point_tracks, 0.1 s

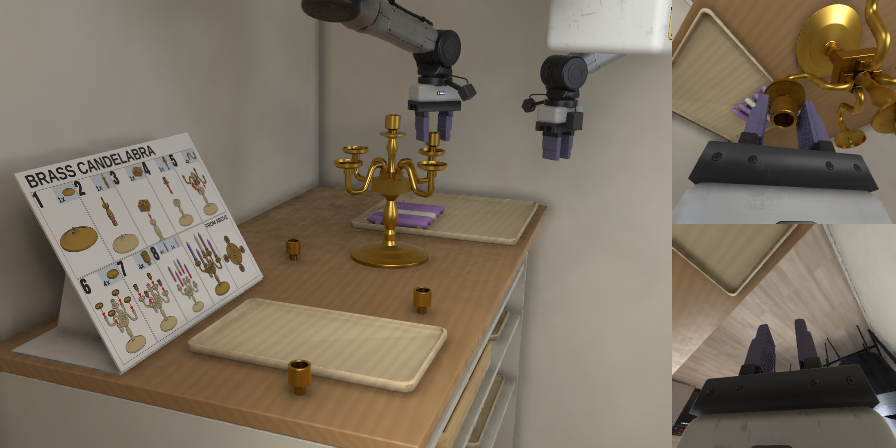R 481 -154 1618, -1 96 26, 79 -15 59, 28. L 199 -183 1522, -1 97 26, -94 8 -33, 37. Base. Camera 1321, 1 -97 -26
0: (560.6, 96.6, 1.586)
1: (548.8, 153.3, 1.604)
2: (562.4, 151.2, 1.632)
10: (434.5, 74.1, 1.491)
11: (419.5, 134.3, 1.513)
12: (444.4, 133.1, 1.532)
base: (0.000, 0.000, 0.000)

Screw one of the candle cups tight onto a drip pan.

0: (560.6, 96.7, 1.586)
1: (548.8, 153.4, 1.604)
2: (562.4, 151.2, 1.632)
10: (434.4, 74.0, 1.491)
11: (424.2, 135.1, 1.501)
12: (439.5, 132.1, 1.543)
